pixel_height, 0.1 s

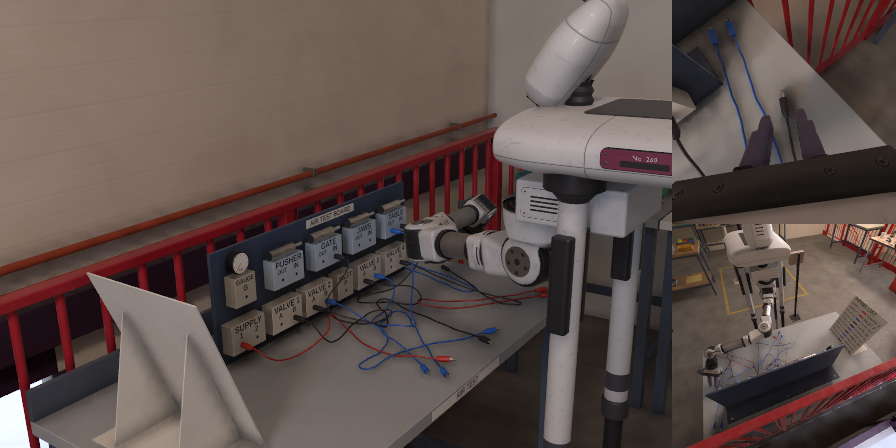R 317 759 2171, -27 77 58, 90 0 43, 28. Base. Camera 824, -1 29 96, 100 4 0

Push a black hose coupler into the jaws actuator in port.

R448259039500499500500
